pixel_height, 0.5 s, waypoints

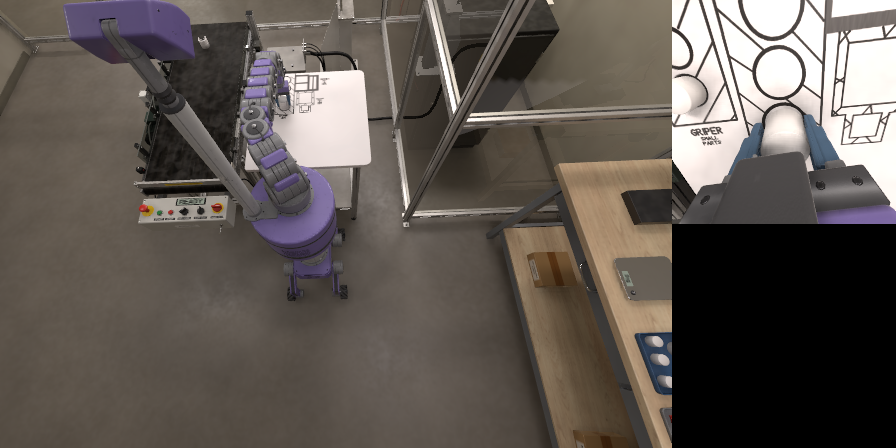R -333 1197 1178, 0 100 0, 99 0 11, 52. Base. Camera 1223, -3 93 36, 100 4 0

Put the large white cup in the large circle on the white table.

R283102023500500500494 B500500500
